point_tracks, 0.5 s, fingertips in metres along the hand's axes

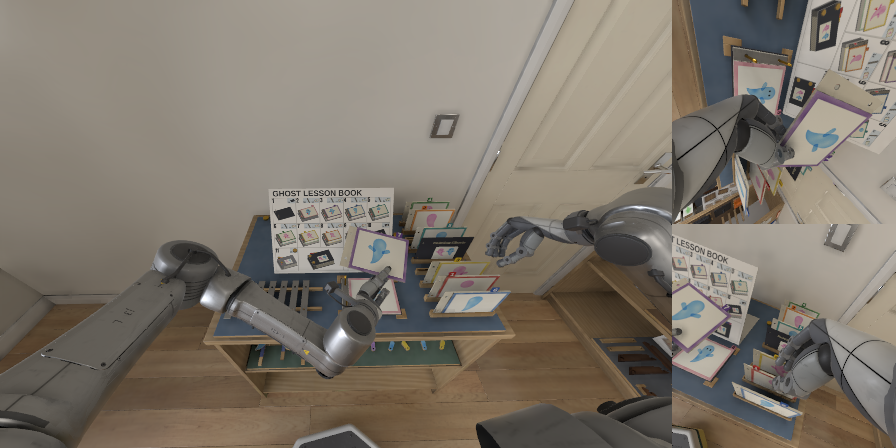R 391 78 541, -31 77 56, -3 -59 80, 18, tips 16 34 134, 25 67 136, 7 68 136, -11 69 131. L 135 131 606, 66 -60 46, 12 -53 -84, 0, tips 17 -43 134, 26 -58 135, 6 -58 135, -11 -47 60. Base. Head -12 41. Camera 1476, 0 -75 -66
0: (537.8, 216.4, 0.474)
1: (502.0, 261.2, 0.526)
2: (492.5, 250.1, 0.556)
3 thumb: (0.016, 0.034, 0.134)
4 index: (0.025, 0.067, 0.136)
5 middle: (0.007, 0.068, 0.136)
6 ring: (-0.011, 0.069, 0.131)
10: (357.9, 305.3, 0.551)
11: (386.0, 270.1, 0.598)
12: (383.7, 272.6, 0.615)
13 thumb: (0.017, -0.043, 0.134)
14 index: (0.026, -0.058, 0.135)
15 middle: (0.006, -0.058, 0.135)
16 ring: (-0.011, -0.047, 0.060)
base: (0.000, 0.000, 0.000)
head: (-0.205, 0.724)

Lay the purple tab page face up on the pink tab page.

0: (543.2, 234.2, 0.473)
1: (515.1, 276.3, 0.535)
2: (505.5, 263.9, 0.564)
3 thumb: (0.015, 0.034, 0.135)
4 index: (0.025, 0.068, 0.136)
10: (369.9, 320.2, 0.540)
11: (388.9, 279.7, 0.604)
12: (387.6, 283.4, 0.619)
13 thumb: (0.018, -0.071, 0.121)
14 index: (0.021, -0.041, 0.128)
15 middle: (0.006, -0.047, 0.128)
